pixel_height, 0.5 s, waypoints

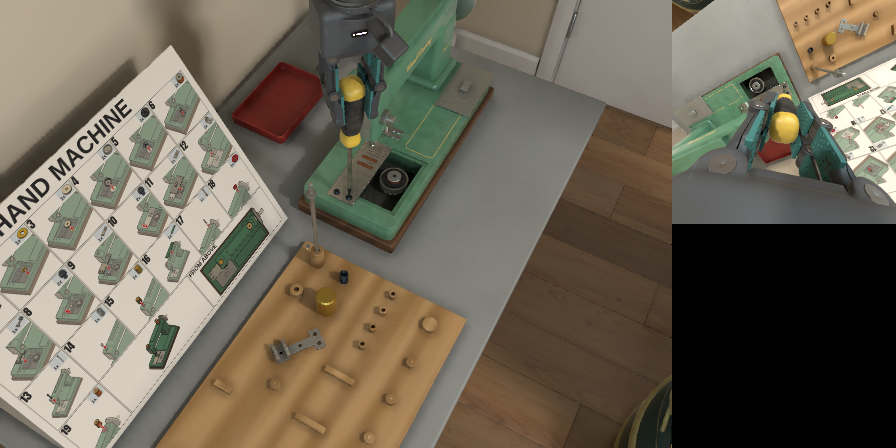R 13 595 597, 0 100 0, -96 0 -28, 28. Base. Camera 840, -1 82 57, 100 1 0

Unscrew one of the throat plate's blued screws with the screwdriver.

R350096247500615499472 B500500500
